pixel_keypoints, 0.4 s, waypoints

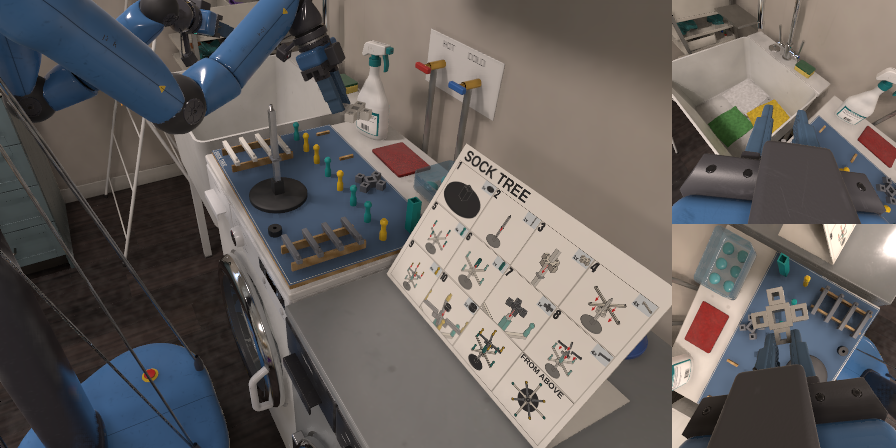R 7 -246 1046, 39 82 41, -41 55 -72, 18. L -276 -467 1240, 36 -13 92, 91 25 -32, 28. Base. Camera 1570, 0 -79 -62

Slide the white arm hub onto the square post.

R423226475452302491453307503 L356195500 B500500500
